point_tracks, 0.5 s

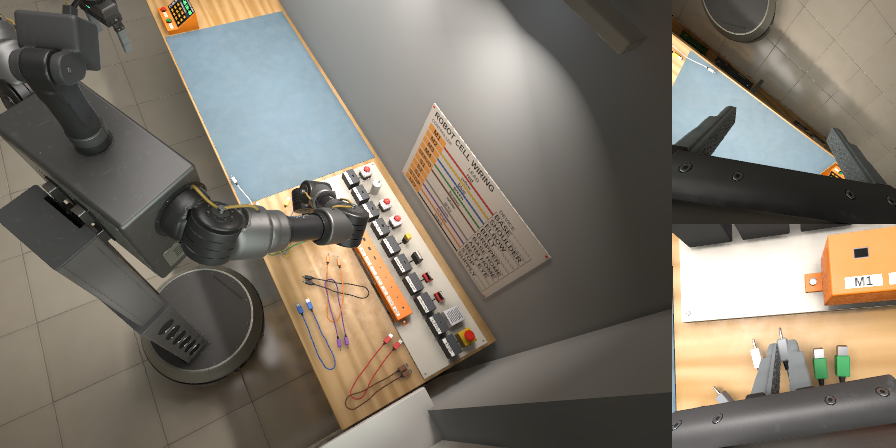R -55 -38 1497, 25 19 95, 57 76 -30, 11. L -639 -533 1136, -11 44 89, -80 -57 18, 110. Base. Camera 1360, 11 -44 -89
0: (310.5, 205.7, 1.383)
1: (318.2, 210.0, 1.502)
2: (322.8, 216.1, 1.492)
10: (93.2, -3.4, 1.029)
11: (95.3, 25.6, 1.147)
12: (127.3, 47.6, 1.124)
base: (0.000, 0.000, 0.000)

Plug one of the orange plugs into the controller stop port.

0: (312.3, 208.8, 1.402)
1: (319.2, 211.8, 1.522)
2: (325.2, 219.9, 1.510)
10: (93.0, -3.2, 1.029)
11: (95.2, 25.7, 1.147)
12: (127.2, 47.7, 1.124)
